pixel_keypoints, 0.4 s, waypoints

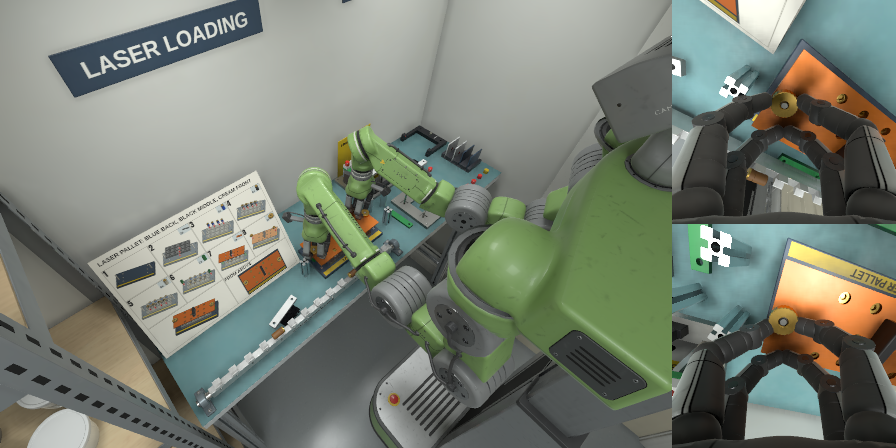R 69 -46 1090, -1 62 78, -49 68 -55, 16, tips 17 -16 146, 18 16 145, -18 3 145, -18 -6 145. L -49 73 992, 0 63 78, 25 -76 61, 22, tips 18 19 146, 18 -19 147, -18 -6 146, -18 7 146. Base. Camera 874, 0 -62 -78

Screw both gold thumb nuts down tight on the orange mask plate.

R525437499524474495521481503t502530483i496458472m500459466r500541468 L481496501484525505482548497t500508500i500494499m500488500r500512500 B500500500
